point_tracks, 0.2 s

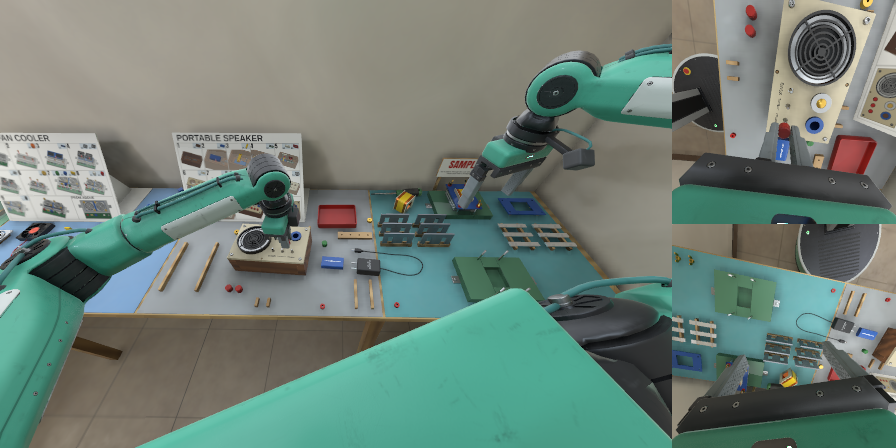R 323 -62 477, 0 66 75, -94 26 -23, 110. L -133 44 600, 0 65 76, 8 -76 65, 17. Base. Head -20 49. Camera 616, 0 -66 -75
0: (521.8, 141.4, 0.387)
1: (509.7, 187.2, 0.492)
2: (461.7, 201.1, 0.463)
10: (276.7, 207.7, 0.509)
11: (286.9, 233.8, 0.612)
12: (283.8, 244.9, 0.588)
base: (0.000, 0.000, 0.000)
head: (-0.351, 0.849)

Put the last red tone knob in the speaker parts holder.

0: (521.6, 141.5, 0.387)
1: (509.6, 187.2, 0.492)
2: (461.5, 201.2, 0.463)
10: (260.1, 213.4, 0.491)
11: (273.0, 240.8, 0.591)
12: (270.1, 249.6, 0.573)
head: (-0.352, 0.849)
